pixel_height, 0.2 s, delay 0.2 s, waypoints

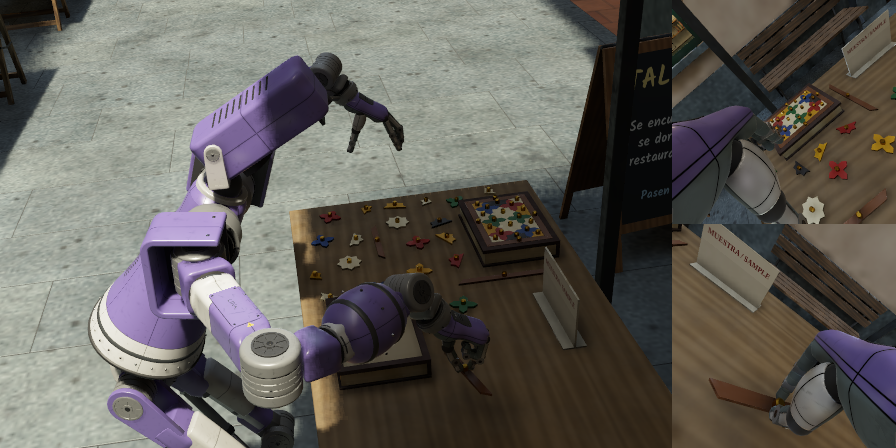R 153 1027 1175, 1 100 -1, 99 -1 15, 1, tips 15 34 124, 16 56 125, 6 45 63, -10 43 56. L 19 875 1813, 0 100 0, -100 0 4, 96, tips 15 12 123, 21 -106 124, 4 -106 125, -13 -107 122. Base. Camera 1135, -4 51 86, 100 9 0

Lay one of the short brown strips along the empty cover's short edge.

R453352108501484501499t501510497i502490496m500500501r500499501 L374146261 B500500500
